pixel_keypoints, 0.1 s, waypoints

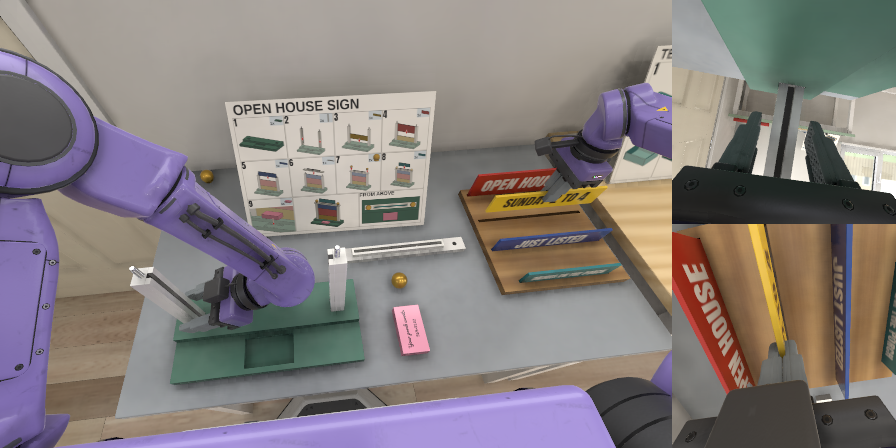R 473 -66 673, 0 56 83, 11 82 -56, 5. L -256 155 545, -86 36 35, 12 82 -55, 48. Base. Head -6 56. Camera 1384, 0 -56 -83

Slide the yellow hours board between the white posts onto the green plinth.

R748393499709449497713459502 L406600497354657498360601498 B500500500 E502499
